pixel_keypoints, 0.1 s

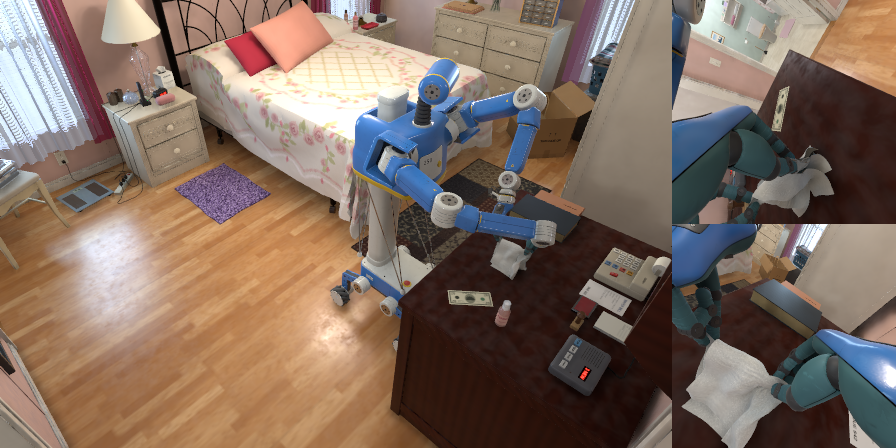R 718 104 1672, -16 67 73, 70 -45 56, 0, tips 14 41 122, 21 55 124, 4 57 123. L 637 53 1741, 26 87 42, 67 -48 57, 0, tips 13 -41 125, 16 -53 126, 6 -45 63. Base. Camera 2121, -2 -75 -66

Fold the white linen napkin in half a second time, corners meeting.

R703514504t502509497i499494497m500498499 L656482504661521504658525504t503482493i504520492m500500500 B500500500
